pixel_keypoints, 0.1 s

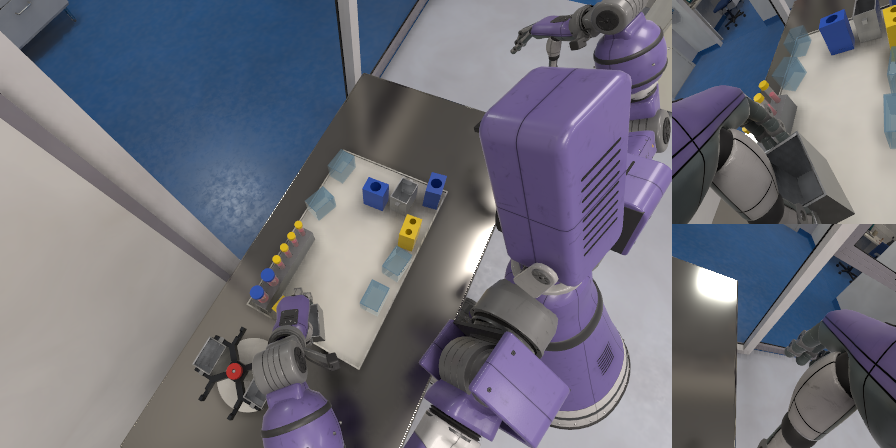R 487 -400 943, 11 40 91, -56 -73 39, 96, tips 15 -12 123, 21 106 124, 4 106 125, -12 107 122. L -63 209 825, 11 41 91, 10 90 -42, 64, tips 15 -8 125, 24 -87 126, 6 -88 125, -10 -42 56. Base. Camera 1030, -11 -40 -91

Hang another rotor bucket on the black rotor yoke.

R715192500t500500500i500500500m500500500r500500500 L434631476455671483443625476t502470495i499516499m500513498r500501500
